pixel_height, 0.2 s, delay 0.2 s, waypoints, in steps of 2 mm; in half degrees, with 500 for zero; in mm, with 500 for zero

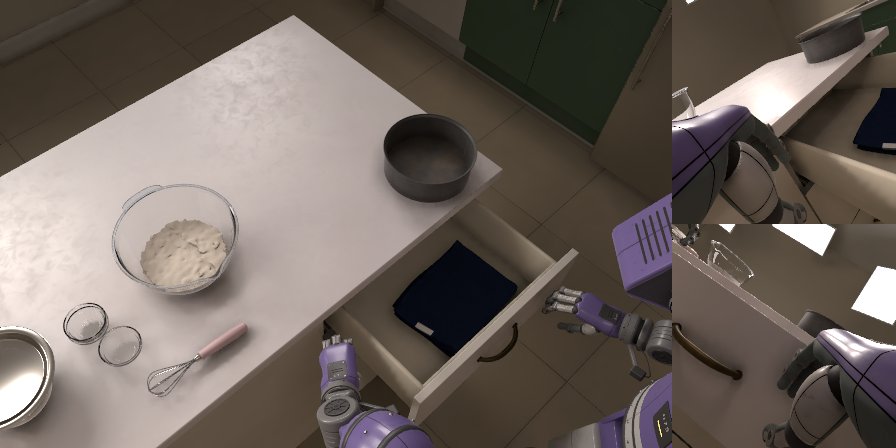R 482 1253 620, -52 79 34, -66 -62 43, 39, tips 15 20 124, 21 74 126, 4 73 125, -12 76 122. L 28 1144 460, 12 95 29, 20 26 -95, 45, tips 15 -17 124, 21 -77 125, 4 -77 125, -13 -78 121. Camera 2047, 0 82 57, 100 0 0

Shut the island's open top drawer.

R555316397500500500488t500504500i500490500m500492500r500492500 L349367452500500500501t500501500i500500500r501501501
